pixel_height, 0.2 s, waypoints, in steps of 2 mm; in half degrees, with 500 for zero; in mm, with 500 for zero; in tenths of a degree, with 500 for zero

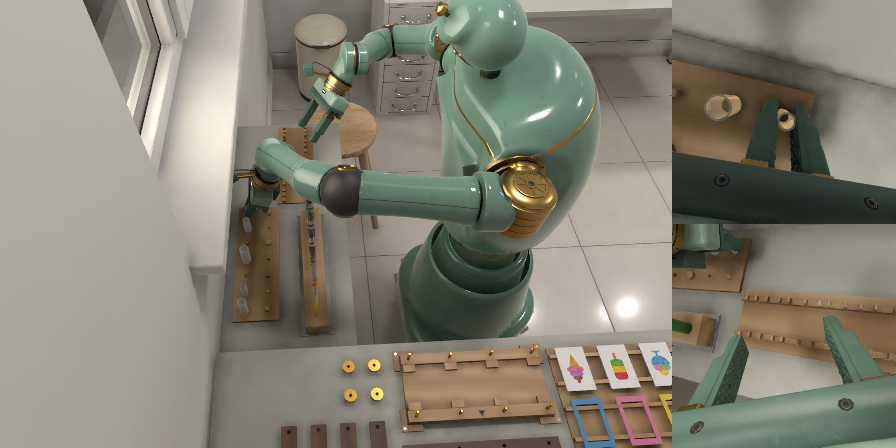R -70 933 969, -54 75 -39, -41 17 90, 66. L -222 1040 791, -42 91 -3, -8 0 100, 12. Base. Camera 1809, 0 81 58, 100 0 0

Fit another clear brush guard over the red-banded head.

R308129438 L247208387500500500488 B500500500
